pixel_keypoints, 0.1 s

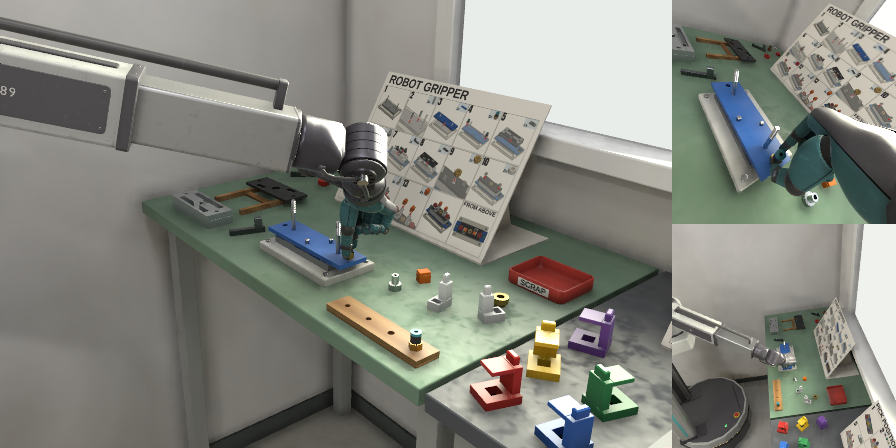R 24 36 1152, -20 88 43, 35 -35 87, 5, tips 15 30 122, 15 66 123, 7 34 80, -8 30 72, -18 30 64. Base. Camera 529, 0 -93 -38

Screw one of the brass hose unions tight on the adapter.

R531430510515536498513524503t500500500i500500500m499502507r500501503l500502506 B500500500
